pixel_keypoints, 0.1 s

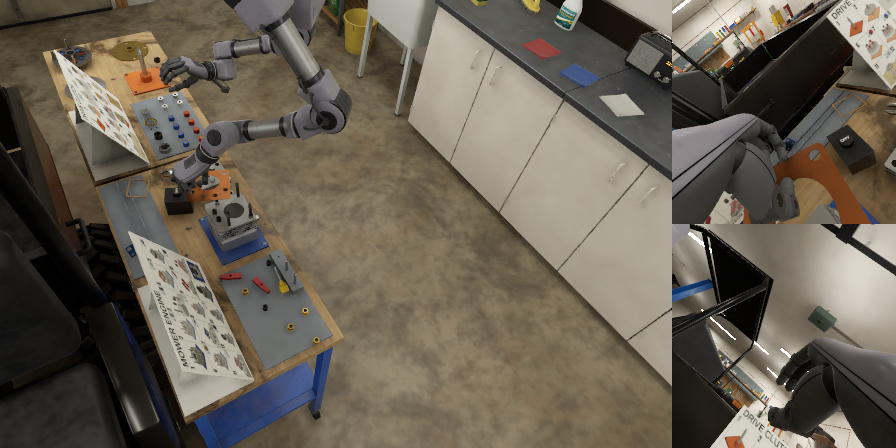R -555 -464 1540, -80 59 -13, -9 -34 -94, 30, tips 15 24 125, 22 69 125, 5 70 125, -13 69 122, -33 70 109. L -432 -112 1386, -9 62 78, 95 -17 25, 12, tips 16 -26 109, 22 -62 110, 5 -43 69, -11 -41 61, -27 -38 55. Base. Camera 1256, 9 -61 -78

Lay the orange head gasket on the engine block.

R364262500338299503330283497t500500500i500500500m500499500r500501500l500500500 L352399503362441501356441505t501497498i500505498m500500500r500501501l500500500 B500500500
